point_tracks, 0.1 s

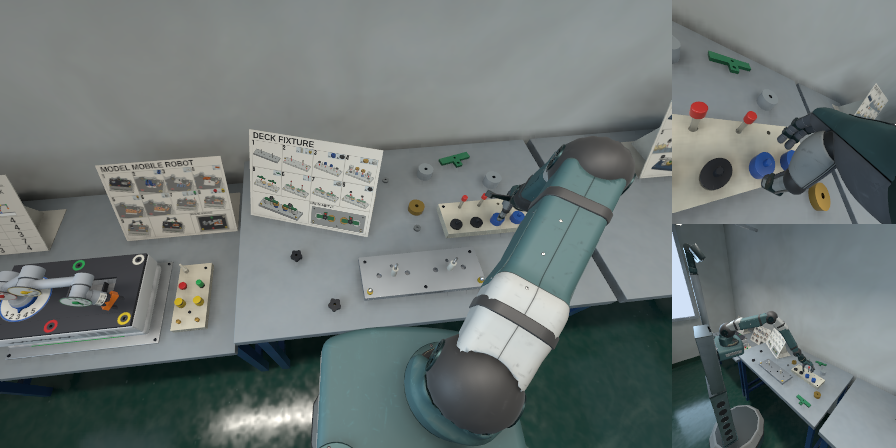R 542 -44 1026, 0 53 85, 58 -69 43, 52, tips 15 14 125, 24 80 126, 6 81 126. Base. Head 2 58. Camera 948, 0 -53 -85
0: (521.8, 185.9, 0.924)
1: (499.2, 216.8, 1.010)
2: (507.1, 201.9, 1.041)
3: (0.015, 0.014, 0.125)
4: (0.024, 0.080, 0.126)
5: (0.006, 0.081, 0.126)
base: (0.000, 0.000, 0.000)
head: (0.032, 1.013)

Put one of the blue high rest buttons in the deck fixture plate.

0: (521.4, 187.3, 0.931)
1: (499.0, 217.7, 1.018)
2: (507.0, 202.9, 1.048)
head: (0.032, 1.011)
